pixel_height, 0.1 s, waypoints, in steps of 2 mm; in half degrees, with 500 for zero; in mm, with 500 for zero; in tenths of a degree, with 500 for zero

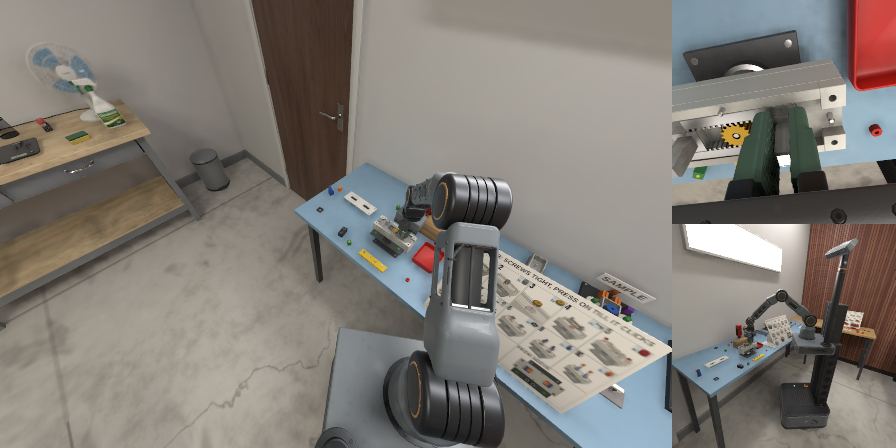R 267 687 522, 1 100 1, 71 0 -71, 12. Base. Camera 1617, 0 77 63, 100 0 0

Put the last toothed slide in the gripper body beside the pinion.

R404231465500500500512 B500500500
